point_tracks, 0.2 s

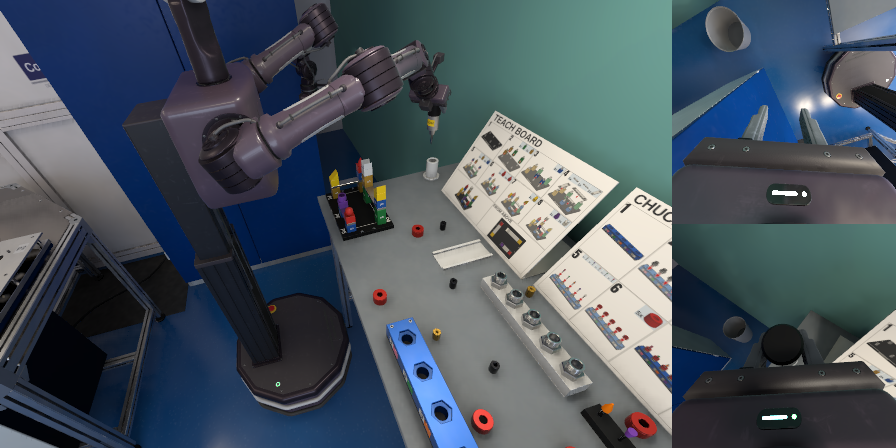R 329 -380 1040, 48 11 87, 81 32 -49, 41. L -95 -450 1376, 10 74 66, -22 66 -71, 46. Base. Camera 707, -11 -74 -66
0: (426.7, 89.5, 0.936)
1: (426.4, 105.6, 1.055)
2: (444.4, 108.2, 1.025)
10: (308.8, 91.0, 1.297)
11: (311.0, 122.5, 1.353)
12: (315.0, 116.0, 1.399)
base: (0.000, 0.000, 0.000)

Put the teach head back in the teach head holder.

0: (429.1, 94.1, 0.958)
1: (435.3, 110.3, 1.065)
2: (441.4, 111.4, 1.054)
10: (308.7, 91.0, 1.297)
11: (310.9, 122.5, 1.353)
12: (315.0, 116.0, 1.400)
